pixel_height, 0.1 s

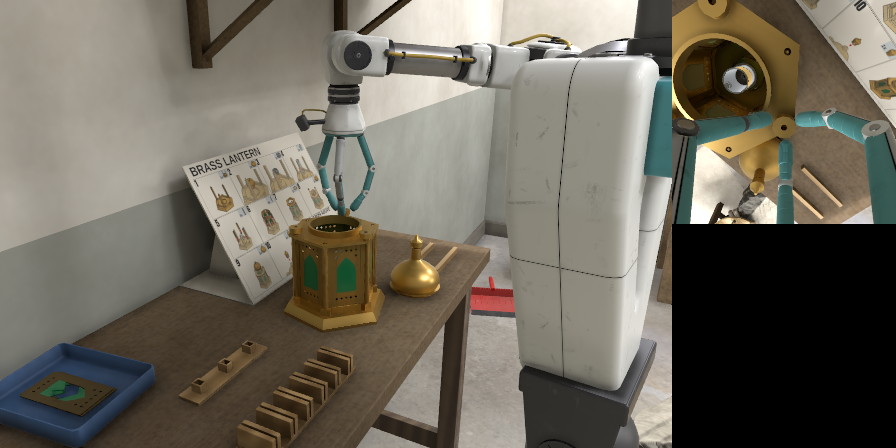R 14 329 1029, 0 100 0, 19 0 98, 27, tips 0 -21 199, 17 10 200, -16 11 199. Base. Camera 511, 0 33 94, 100 1 0

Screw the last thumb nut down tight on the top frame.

R343206181500424500501t500499500i501500500m498500500 B500500500
